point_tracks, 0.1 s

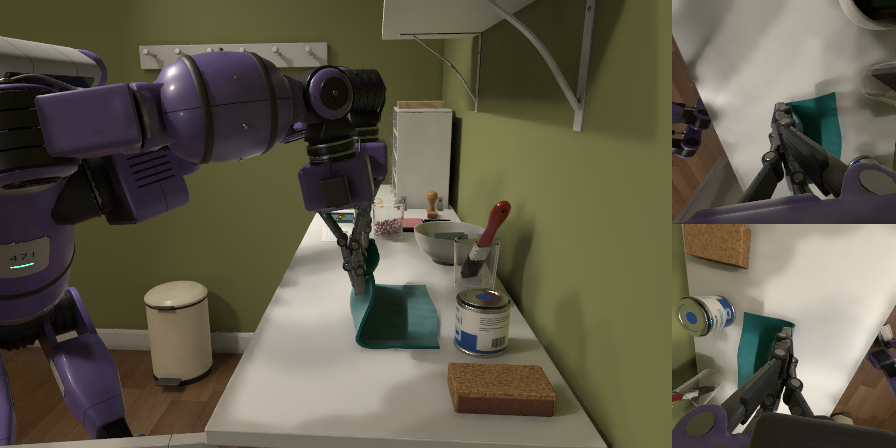R 29 71 697, 20 95 24, -98 17 13, 0. L 49 18 889, 4 97 25, 100 -2 -9, 0. Camera 348, -1 -97 -25
0: (339.0, 191.2, 0.669)
1: (363.0, 272.8, 0.696)
2: (349.0, 275.1, 0.698)
10: (360.4, 166.2, 0.860)
11: (368.0, 233.0, 0.888)
12: (356.8, 233.2, 0.890)

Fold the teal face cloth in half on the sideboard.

0: (363.7, 199.3, 0.671)
1: (391.3, 279.3, 0.696)
2: (376.8, 282.4, 0.699)
10: (383.7, 172.0, 0.859)
11: (390.0, 238.7, 0.888)
12: (378.7, 238.8, 0.890)
